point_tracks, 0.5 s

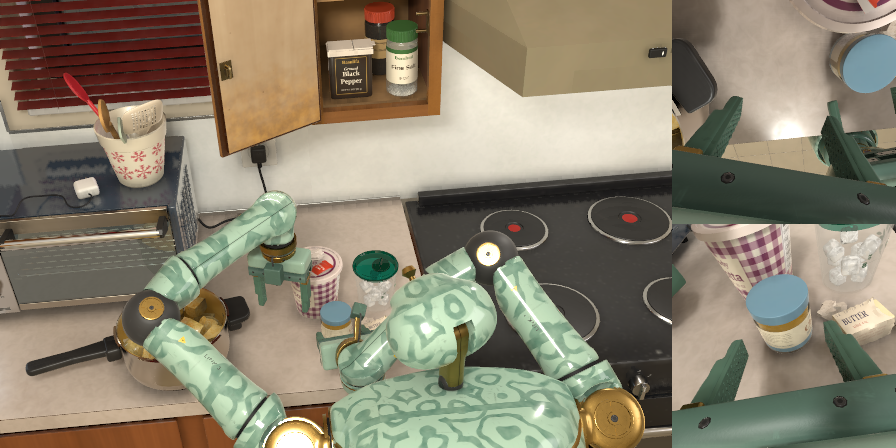R 10 217 1611, -16 -16 97, 98 -15 14, 74. L -100 149 1586, 4 81 59, 96 12 -24, 77. Camera 1175, -4 -81 -59
0: (351.6, 352.9, 1.494)
1: (316.8, 338.0, 1.605)
2: (363.8, 329.7, 1.618)
10: (277.8, 251.1, 1.516)
11: (307.1, 304.0, 1.575)
12: (259.3, 296.7, 1.598)

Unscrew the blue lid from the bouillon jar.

0: (349.7, 352.6, 1.516)
1: (315.3, 336.2, 1.626)
2: (361.7, 328.0, 1.639)
10: (296.5, 248.1, 1.526)
11: (325.2, 301.0, 1.584)
12: (277.6, 293.7, 1.608)
